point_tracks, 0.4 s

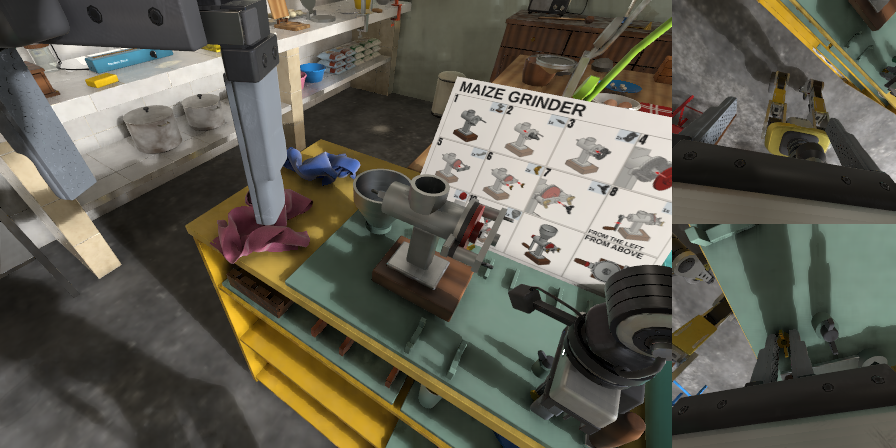R 271 228 408, 0 74 67, 63 -52 58, 15. L -95 -22 173, 0 74 67, 98 12 -13, 110. Base. Camera 469, 0 -74 -67
0: (596.1, 357.2, 0.327)
1: (540.9, 411.2, 0.398)
2: (547.6, 388.6, 0.418)
10: (10.7, -155.2, 0.092)
11: (275.5, 196.2, 0.164)
12: (59.2, 171.5, 0.182)
base: (0.000, 0.000, 0.000)

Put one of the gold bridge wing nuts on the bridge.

0: (610.4, 347.8, 0.312)
1: (548.2, 398.6, 0.389)
2: (552.4, 385.3, 0.400)
10: (10.8, -155.4, 0.092)
11: (275.6, 196.2, 0.164)
12: (59.2, 171.5, 0.182)
